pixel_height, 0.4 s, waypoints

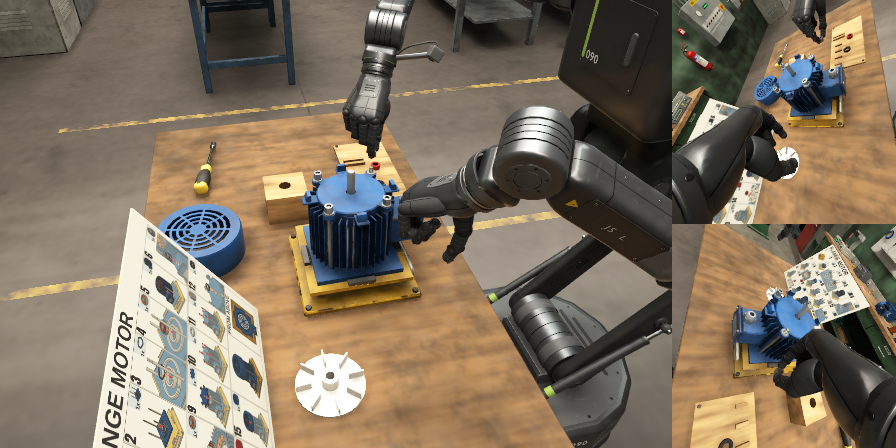R 65 516 853, 0 100 0, -36 0 -93, 1, tips 16 35 124, 16 58 126, 7 45 62, -10 43 56, -22 42 51. L 125 459 509, 0 100 0, 72 0 -69, 22, tips 15 -21 124, 15 -72 125, 6 -44 74, -10 -40 66, -21 -39 59. Base. Camera 702, -1 64 77, 100 1 0

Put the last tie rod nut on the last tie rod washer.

R371148229500481500499t501511497i501489496m500500500r500500500l500500500 L432244243500500500499t500500500i500499500m500500500r500500500l500500500 B500500500
